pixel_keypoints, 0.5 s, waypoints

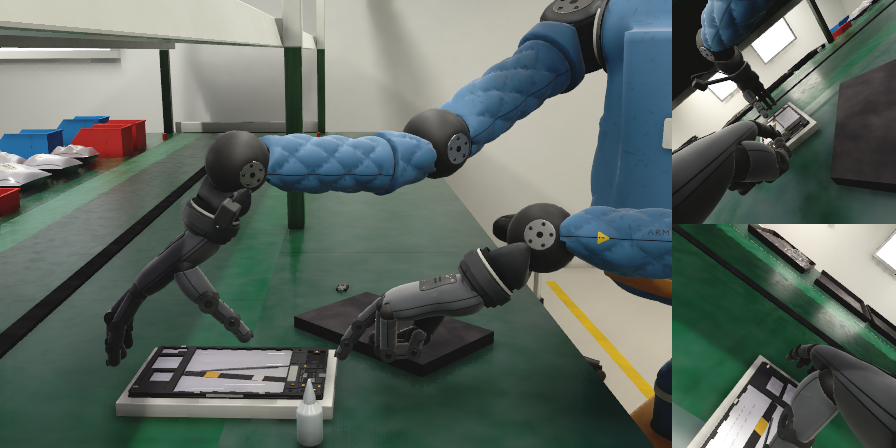R -177 141 827, 18 97 17, -98 17 7, 96, tips 17 -28 115, 31 120 115, 6 122 116, -19 121 112. L 67 165 816, -24 94 25, 97 26 -4, 0, tips 35 -77 95, 30 -110 121, 6 -40 65, -13 -37 59. Camera 380, -1 -97 -23

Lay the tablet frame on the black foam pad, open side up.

R326563509398700508302723510t500499500i500500500m500500500r500500500 L579596506560745506540736506t500500500i500500500m500500500r500500500
